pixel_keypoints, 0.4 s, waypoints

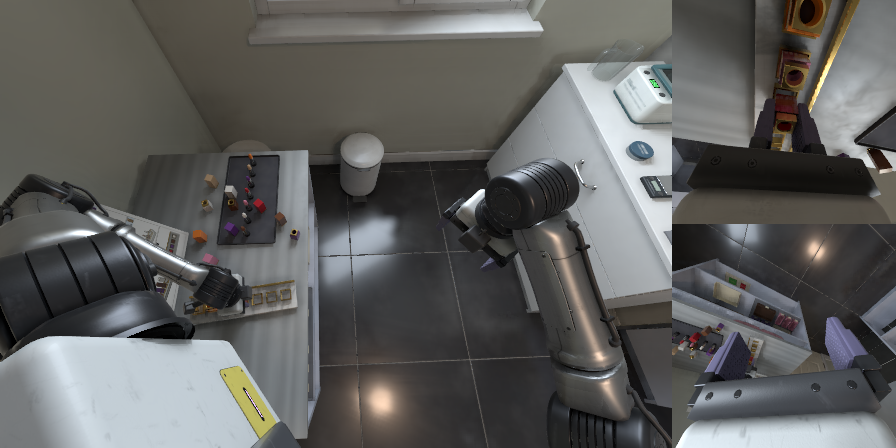R 241 31 504, 0 40 92, 65 70 -30, 94. L -266 212 776, 0 39 92, -15 -91 39, 23. Base. Camera 857, 0 -40 -92

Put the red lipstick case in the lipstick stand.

L388600501404602499404620504 B500500500
